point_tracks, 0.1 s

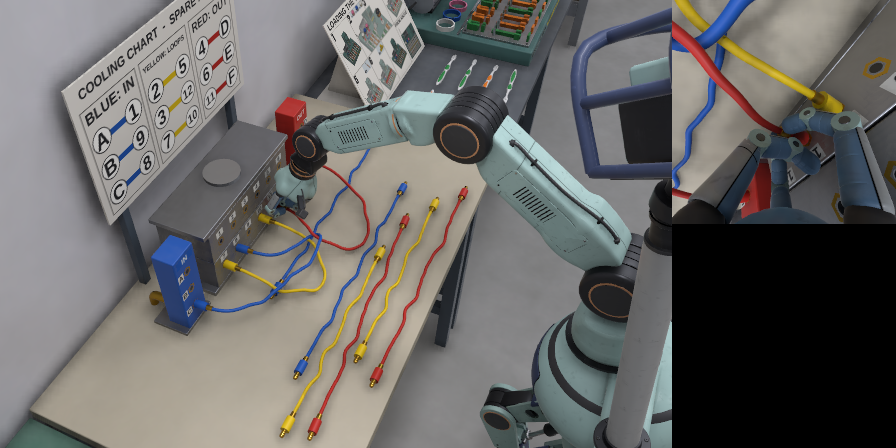R -120 -30 1568, -32 56 76, -88 -47 -3, 16, tips 0 28 101, 10 1 129, -10 -2 129. Base. Camera 2014, -1 -69 -72
0: (296.9, 177.6, 1.477)
1: (289.1, 213.6, 1.569)
2: (275.1, 206.1, 1.568)
3: (0.000, 0.028, 0.101)
4: (0.010, 0.001, 0.129)
5: (-0.010, -0.002, 0.129)
base: (0.000, 0.000, 0.000)

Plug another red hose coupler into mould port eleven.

0: (293.7, 176.1, 1.479)
1: (283.0, 210.6, 1.571)
2: (274.7, 206.1, 1.570)
4: (-0.002, 0.001, 0.123)
5: (0.002, 0.001, 0.123)
